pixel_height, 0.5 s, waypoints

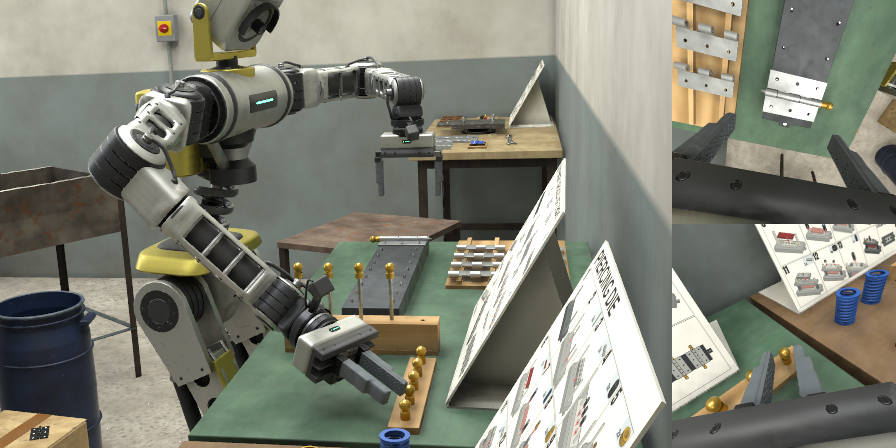R 44 465 1110, 69 37 -63, -67 0 -74, 24. L 138 367 1946, 0 100 1, -98 0 19, 110. Base. Camera 511, -1 22 98, 100 5 0

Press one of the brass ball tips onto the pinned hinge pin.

R402404028500500500500 L409189143
